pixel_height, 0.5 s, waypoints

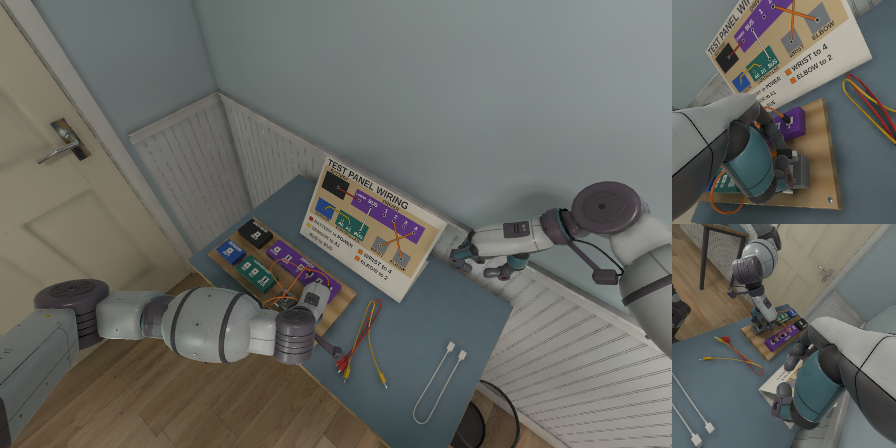R 317 575 317, 0 100 1, -96 0 28, 10, tips 25 37 133, 26 80 135, 9 55 94. L -40 837 331, -14 98 14, -29 9 -95, 0, tips 23 -43 133, 28 -70 135, 9 -56 79. Base. Camera 910, 3 80 61, 100 -3 0

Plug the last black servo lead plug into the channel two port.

R475271335500500500501t500500500i500500500m500500500 L307308082517516536500t503486493i502513493m500500500 B500500500
